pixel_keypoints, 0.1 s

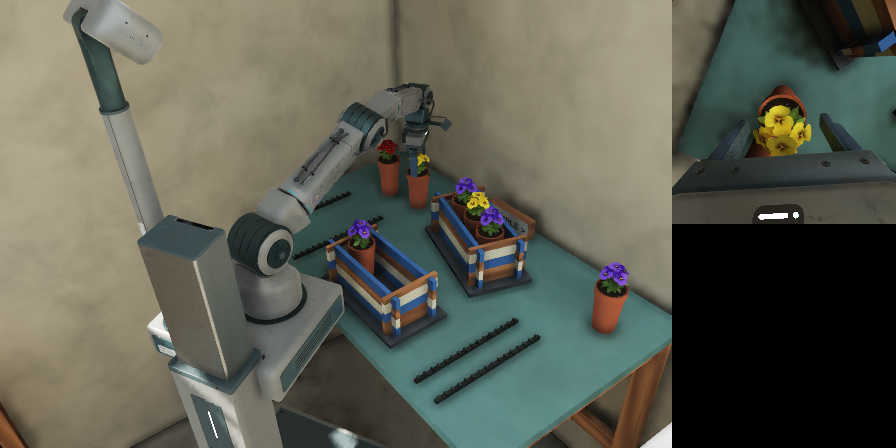R 250 -182 1888, 9 81 58, -32 58 -75, 94. Base. Camera 1913, -9 -81 -59

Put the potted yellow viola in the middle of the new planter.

R580366506584404506576433507 B500500500
